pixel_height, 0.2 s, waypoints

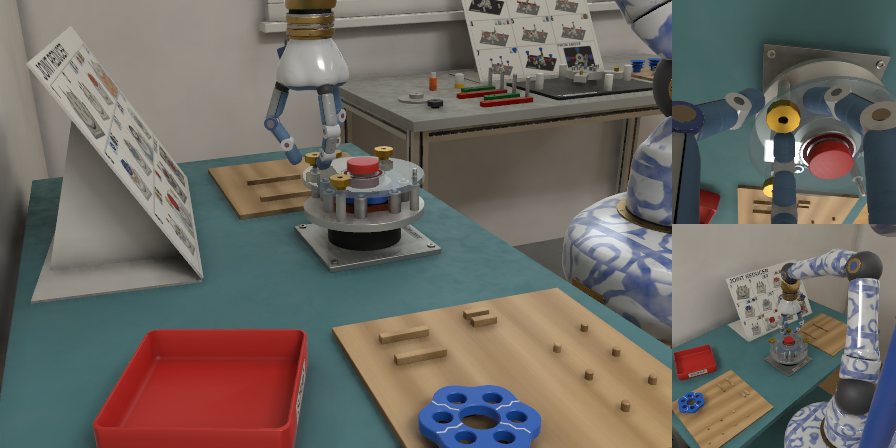R -35 247 904, -1 100 0, 100 1 -9, 34, tips 0 -25 147, 22 12 147, -21 13 146. Base. Camera 361, -1 36 93, 100 3 0

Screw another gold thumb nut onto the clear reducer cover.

R314153114500501500497t500503500i497499500m501499500
